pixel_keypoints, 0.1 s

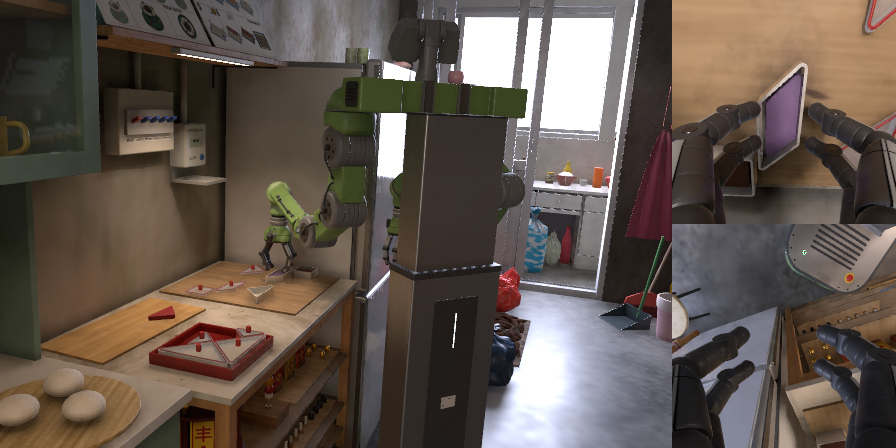R 211 121 1996, -5 98 20, -59 13 -80, 60, tips 18 -38 147, 18 37 147, -18 37 147, -18 -38 147. L -202 148 2033, -5 98 20, -95 -11 29, 42, tips 18 29 146, 18 -29 146, -18 -30 146, -18 29 146. Base. Camera 616, 5 -98 -20

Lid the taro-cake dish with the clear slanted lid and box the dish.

R563500500568549502554555498t500500500i500500500m500500500r500500500 L432507487421557487441560487t500503500i500497500m500497500r500503500 B500500500
